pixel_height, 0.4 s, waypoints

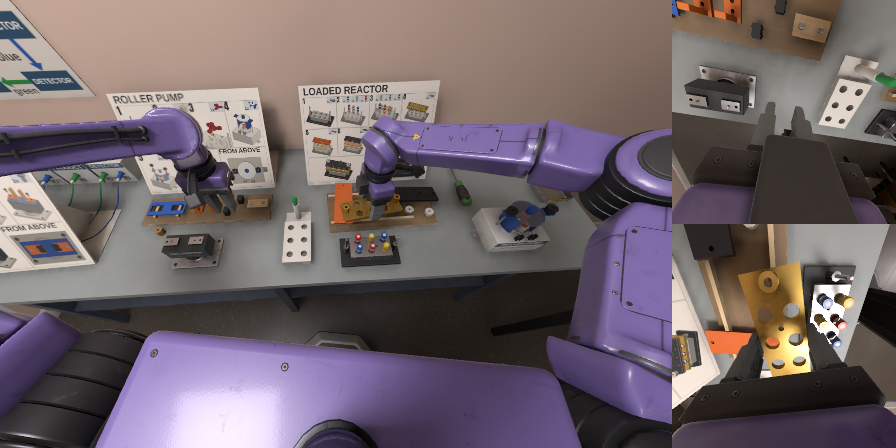R 95 500 361, 0 100 0, 24 0 -97, 58. L -274 459 332, 0 100 0, 100 0 7, 25. Base. Head 5 59. Camera 620, 0 85 52, 100 0 0

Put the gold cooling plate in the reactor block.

R373232111499520500494 L224205162 B500500500
